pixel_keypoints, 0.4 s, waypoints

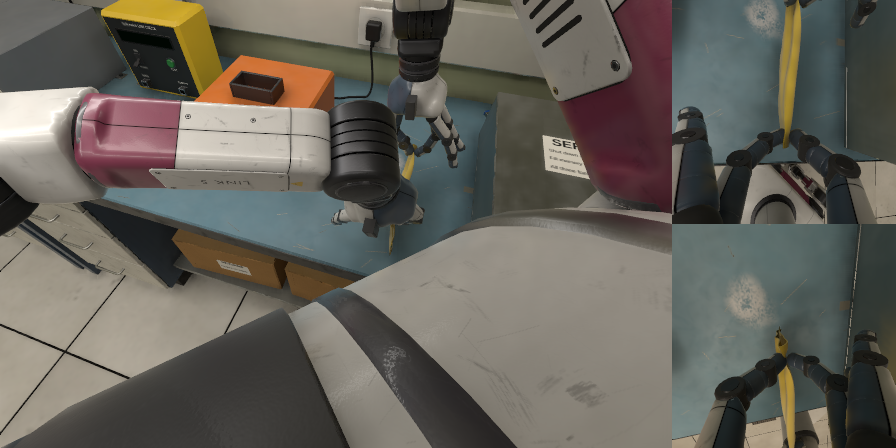R 148 -145 591, 14 61 78, 93 19 -31, 0, tips 0 -6 145, 23 84 143, 0 11 147, -23 77 145. L 87 -12 500, 28 22 93, 93 18 -32, 0, tips 0 15 146, 23 -91 138, 0 -3 148, -23 -88 140. Camera 506, 0 -58 -82

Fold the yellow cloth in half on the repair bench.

R551319573539396566551400568t500509496i500505496m500486494r500500500 L507466592526496579511491577t500491497i500497498m500510496r500500500
